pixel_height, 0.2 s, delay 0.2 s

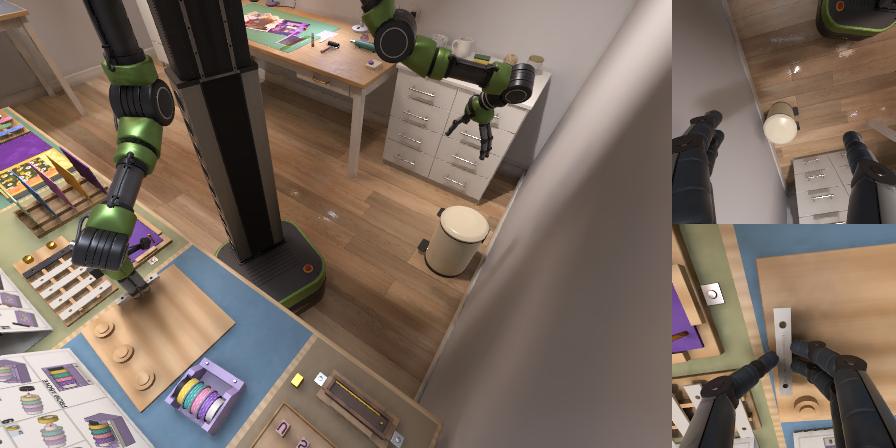R -481 718 390, 0 100 0, 78 0 -63, 11, tips 0 -14 145, 12 15 146, -12 14 147. L 448 593 867, 0 100 0, -59 0 81, 126, tips 0 75 145, 12 -74 147, -12 -74 147. Base. Camera 761, 2 76 65, 100 -3 0

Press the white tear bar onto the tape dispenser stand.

R134282075500494500489t500510496i500493498m500490497 L465142169500500500500 B500500500
